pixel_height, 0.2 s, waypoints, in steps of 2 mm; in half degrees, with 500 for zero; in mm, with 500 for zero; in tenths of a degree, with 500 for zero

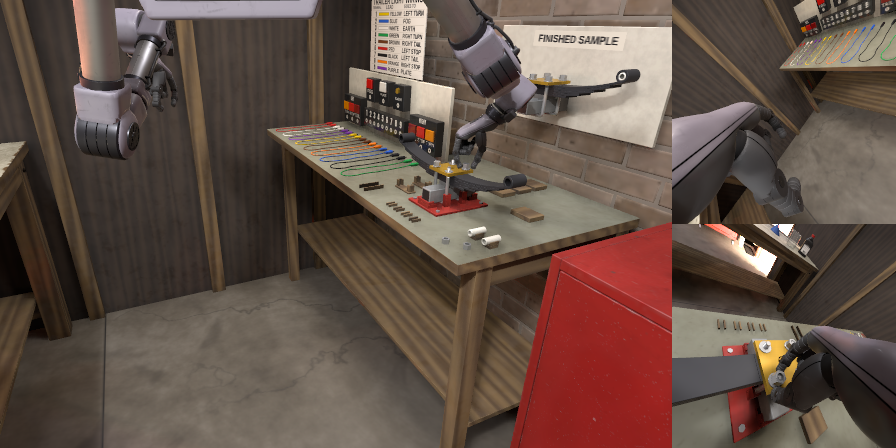R 364 370 1213, 1 100 0, -94 1 35, 9, tips 15 31 125, 22 67 126, 5 43 73, -11 40 65, -27 38 59. L -449 210 1208, 0 100 0, 0 0 -100, 38, tips 15 -10 115, 24 -82 117, 5 -43 74, -11 -40 66, -27 -38 59. Base. Camera 1353, 0 41 91, 100 1 0

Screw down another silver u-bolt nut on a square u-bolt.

R465163492498472502496t501504498i499493498m500500501r500500500l500500501 L165106572500500500499t500500500i500500500m500500500r500500500l500500500 B500500500
